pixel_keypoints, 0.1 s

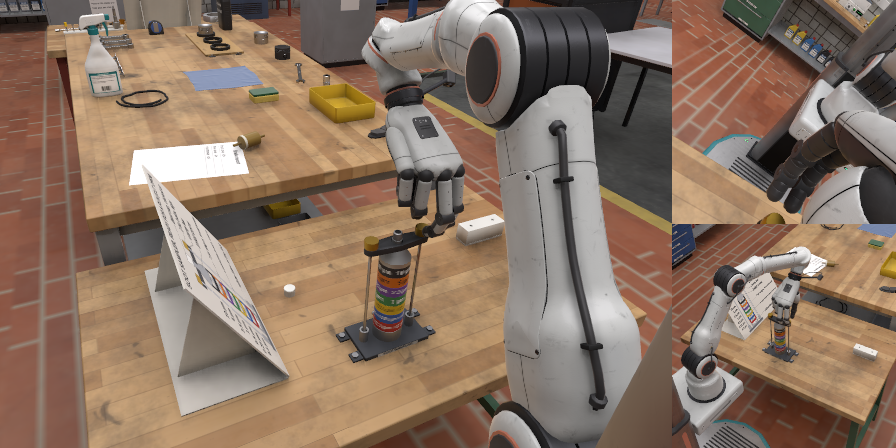R 159 -11 868, -3 84 55, 39 51 -76, 32, tips 21 40 176, 34 93 178, 9 93 178, -14 57 94, -30 55 85. Base. Camera 725, 3 -84 -55

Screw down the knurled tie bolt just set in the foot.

R598394499578476500600498499t500500500i500500500m500500500r500500500l500500499
